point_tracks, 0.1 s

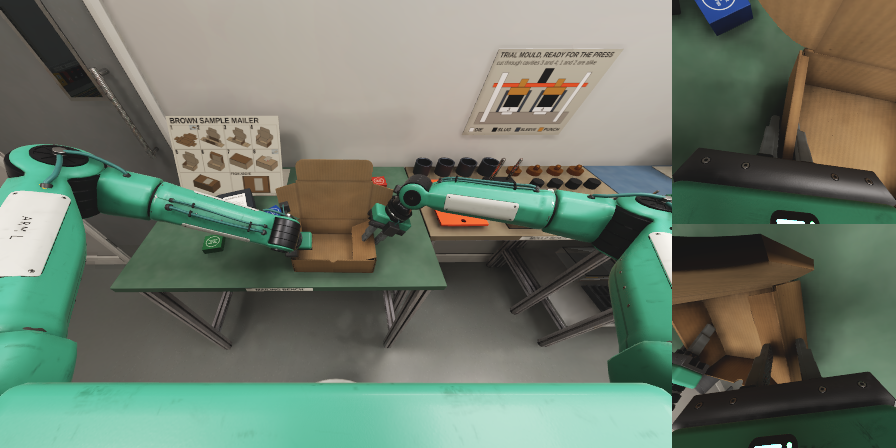R 108 45 692, -43 60 68, 90 30 31, 31. L -125 71 736, 0 23 97, 100 0 0, 13. Base. Head 0 48. Camera 617, 0 -67 -74
0: (393.3, 213.3, 0.611)
1: (362.7, 235.4, 0.684)
2: (376.9, 239.9, 0.700)
10: (289.8, 239.0, 0.619)
11: (302.1, 244.6, 0.736)
12: (292.1, 244.7, 0.736)
base: (0.000, 0.000, 0.000)
head: (0.000, 0.837)

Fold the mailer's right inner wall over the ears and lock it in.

0: (388.6, 215.0, 0.609)
1: (361.8, 236.7, 0.692)
2: (376.7, 240.0, 0.705)
10: (289.9, 241.4, 0.627)
11: (302.0, 246.0, 0.744)
12: (292.1, 246.0, 0.744)
